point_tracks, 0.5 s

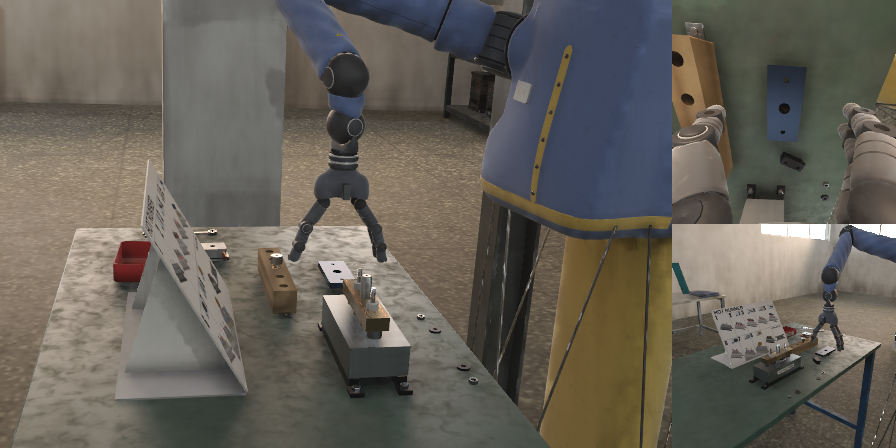R 4 56 1694, -6 96 28, 98 -1 21, 152, tips 0 -90 177, 15 89 179, -15 89 178. Base. Camera 604, 5 -96 -29
0: (340.4, 193.9, 1.661)
1: (295.7, 250.9, 1.676)
2: (377.5, 249.8, 1.712)
3: (0.000, -0.090, 0.177)
4: (0.015, 0.089, 0.179)
5: (-0.015, 0.089, 0.178)
base: (0.000, 0.000, 0.000)

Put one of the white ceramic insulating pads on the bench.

0: (342.3, 191.5, 1.630)
1: (301.8, 249.6, 1.648)
2: (375.7, 248.4, 1.680)
3: (0.000, -0.078, 0.177)
4: (0.015, 0.076, 0.178)
5: (-0.015, 0.075, 0.178)
